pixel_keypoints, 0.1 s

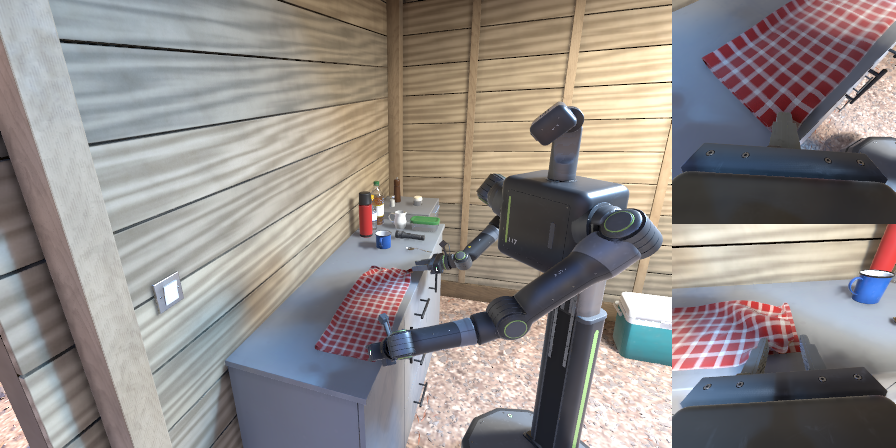R 365 190 1720, -84 17 52, 43 -38 82, 45. L 124 419 1224, -28 41 87, 94 -6 33, 0. Camera 830, -6 -94 -34

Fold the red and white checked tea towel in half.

R604547490577561497581550495 L552685501540691501534693501
